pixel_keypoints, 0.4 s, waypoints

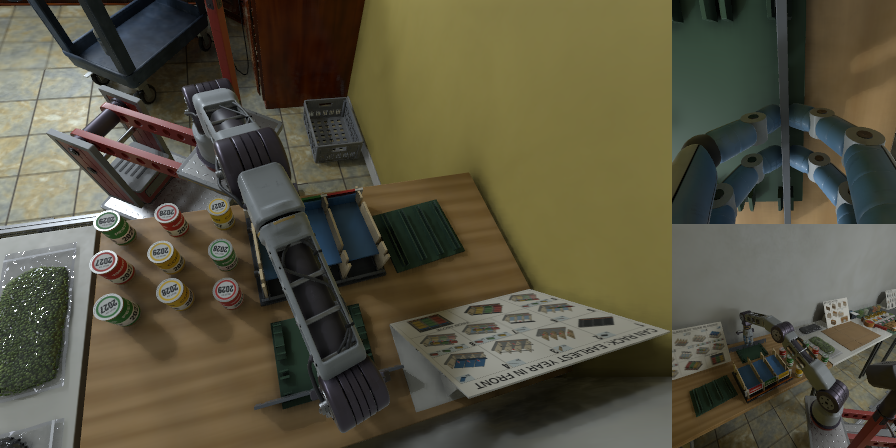R -7 340 634, -12 45 88, 23 88 -42, 0, tips 18 -7 146, 18 8 146, -18 8 146, -18 -7 146. Base. Camera 1561, 12 -46 -88

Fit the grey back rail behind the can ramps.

R506743433t500525484i500463474m500464475r500536474 B500500500
